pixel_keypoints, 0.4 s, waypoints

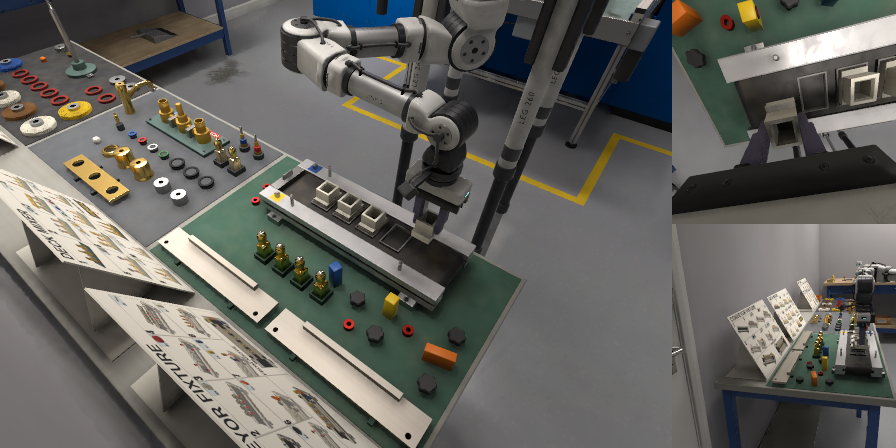R 186 -4 795, 0 69 73, -79 -45 43, 37. Base. Camera 715, 0 -69 -73

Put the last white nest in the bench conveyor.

R570429549566497554558491534 B500500500
